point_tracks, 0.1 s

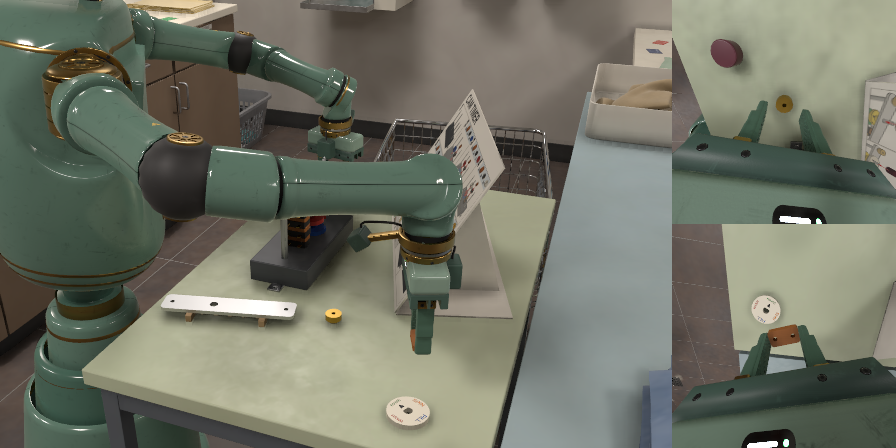R 112 145 960, 0 90 44, -1 -44 90, 39. L -2 -82 1558, -1 90 45, 84 25 -49, 46. Base. Camera 662, 0 -90 -44
0: (424.7, 252.9, 0.907)
1: (422.5, 346.3, 0.933)
2: (417.6, 320.5, 0.986)
10: (334.4, 131.5, 1.505)
11: (347.0, 188.2, 1.542)
12: (321.4, 181.3, 1.574)
base: (0.000, 0.000, 0.000)

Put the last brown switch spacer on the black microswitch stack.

0: (400.5, 223.6, 0.928)
1: (400.8, 313.0, 0.960)
2: (392.3, 293.9, 1.003)
10: (334.4, 131.4, 1.505)
11: (347.0, 188.1, 1.542)
12: (321.4, 181.3, 1.574)
